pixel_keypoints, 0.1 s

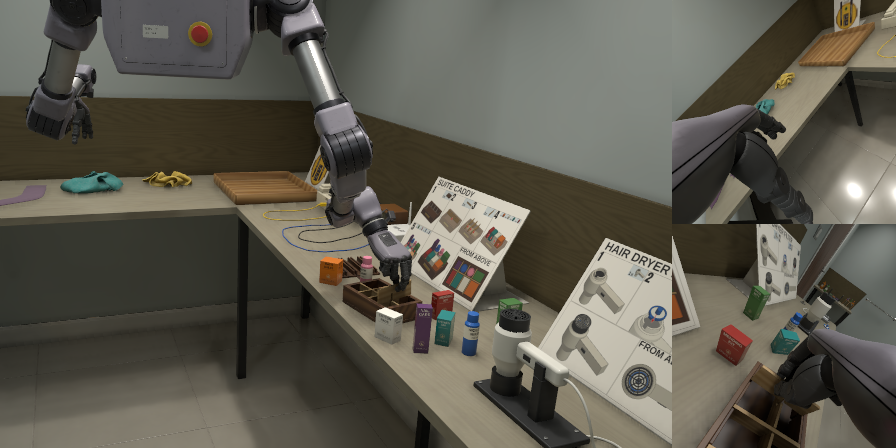R 155 151 1617, 7 96 25, 58 16 -79, 0, tips 15 42 124, 21 54 126, 5 54 125, -12 43 55, -28 40 50. L -788 -267 2020, -5 96 28, 4 28 -96, 96, tips 15 12 123, 26 -105 124, 5 -106 125, -16 -106 122, -40 -102 103. Base. Camera 668, 5 -96 -28

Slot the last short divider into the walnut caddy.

R559522500559590501564593501t505533482i498478489m500484491r500500500l500500500 L244311500 B500500500
